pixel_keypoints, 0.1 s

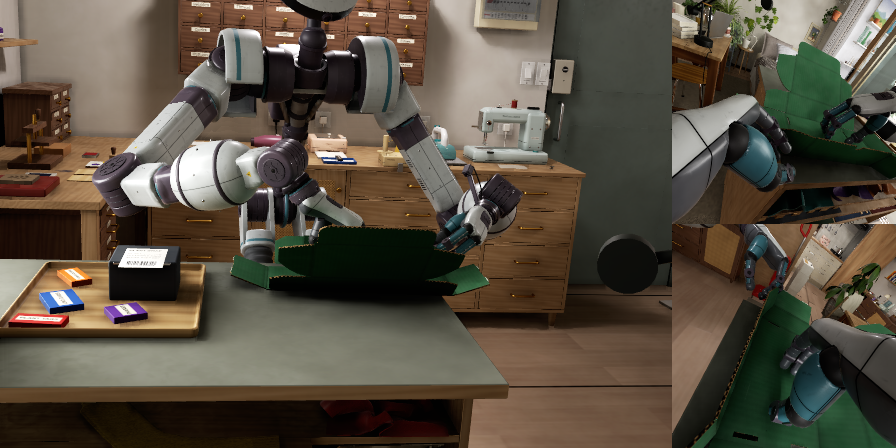R 9 93 1595, -1 97 24, 99 4 -10, 55, tips 21 21 153, 30 96 155, 6 96 154. L 210 63 1710, -85 53 -1, -17 -25 95, 15, tips 22 -40 153, 30 -77 154, 6 -74 154. Base. Camera 1361, 6 -97 -24

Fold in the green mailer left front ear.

R502487501484570501522571501t500495501i500500500m500500500 L639505475591545475594551479t500497500i500503500m500505500 B500500500
